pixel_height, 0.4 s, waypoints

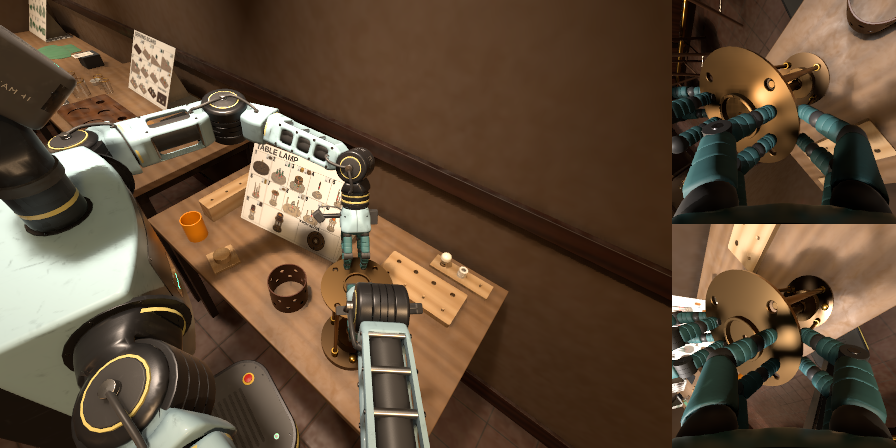R 61 570 301, -3 89 45, 4 46 -89, 21, tips 19 -14 129, 19 23 131, -19 23 131, -19 -12 129. L 55 572 426, 3 90 -43, -4 43 90, 20, tips 19 21 130, 19 -15 128, -19 -16 129, -19 21 131. Base. Camera 857, 2 72 69, 100 -2 0

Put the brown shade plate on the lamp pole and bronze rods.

R359312278500500500485t499500500i500490497m500491497r500501500 L353264274502500500485t500491497i500504500m500504500r500486494 B500500500
